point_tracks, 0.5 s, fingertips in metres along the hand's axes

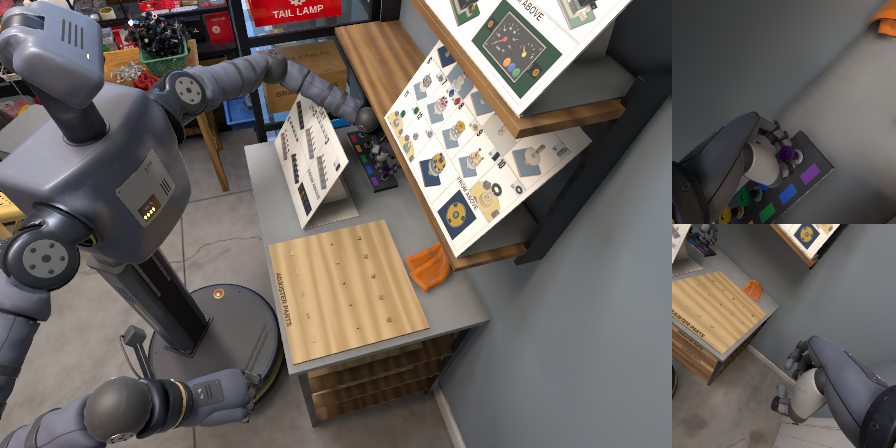R -172 294 689, 1 58 81, 93 -31 21, 11, tips 17 28 107, 17 66 108, 6 43 74, -10 40 66, -21 39 60. L 169 -183 1383, -14 59 80, -98 1 -18, 18, tips 15 -31 123, 24 -64 125, 6 -65 125, -10 -41 59, -21 -40 54. Base. Camera 1082, -1 -58 -81
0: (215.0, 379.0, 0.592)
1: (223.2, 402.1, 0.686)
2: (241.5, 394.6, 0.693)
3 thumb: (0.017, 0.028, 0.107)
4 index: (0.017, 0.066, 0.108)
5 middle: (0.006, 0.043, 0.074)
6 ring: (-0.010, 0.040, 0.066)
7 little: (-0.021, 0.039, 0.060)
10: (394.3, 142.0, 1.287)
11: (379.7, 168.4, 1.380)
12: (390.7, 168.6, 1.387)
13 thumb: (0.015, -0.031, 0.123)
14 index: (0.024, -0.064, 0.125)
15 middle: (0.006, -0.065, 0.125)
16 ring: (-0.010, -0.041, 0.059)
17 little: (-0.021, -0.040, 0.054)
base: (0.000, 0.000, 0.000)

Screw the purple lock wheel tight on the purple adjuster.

0: (215.1, 379.4, 0.592)
1: (223.2, 402.5, 0.686)
2: (241.6, 394.9, 0.693)
5 middle: (0.006, 0.043, 0.073)
7 little: (-0.021, 0.039, 0.059)
10: (393.5, 144.1, 1.281)
11: (382.3, 166.7, 1.385)
12: (388.2, 170.2, 1.380)
13 thumb: (0.015, -0.042, 0.120)
14 index: (0.023, -0.058, 0.123)
15 middle: (0.006, -0.058, 0.123)
16 ring: (-0.011, -0.043, 0.056)
17 little: (-0.021, -0.041, 0.051)
